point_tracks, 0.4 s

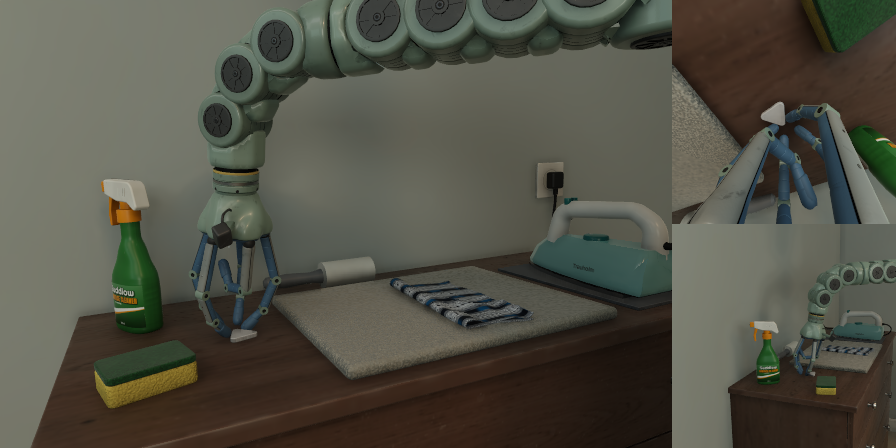R -144 144 679, -7 96 27, -61 -25 75, 44, tips 0 38 106, 14 -4 192, 13 19 191, -13 18 191, -14 -4 192. Camera 241, -4 -99 -13
0: (234.5, 244.2, 0.646)
1: (244.1, 333.8, 0.655)
2: (224.2, 315.3, 0.703)
3: (0.000, 0.038, 0.106)
4: (0.014, -0.004, 0.192)
5: (0.013, 0.019, 0.191)
6: (-0.013, 0.018, 0.191)
7: (-0.014, -0.004, 0.192)

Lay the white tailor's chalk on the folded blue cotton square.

0: (240.0, 245.9, 0.628)
1: (254.4, 339.5, 0.625)
2: (233.2, 324.6, 0.674)
3: (0.000, 0.038, 0.105)
4: (0.016, -0.005, 0.191)
5: (0.013, 0.019, 0.192)
6: (-0.013, 0.019, 0.192)
7: (-0.017, -0.006, 0.191)
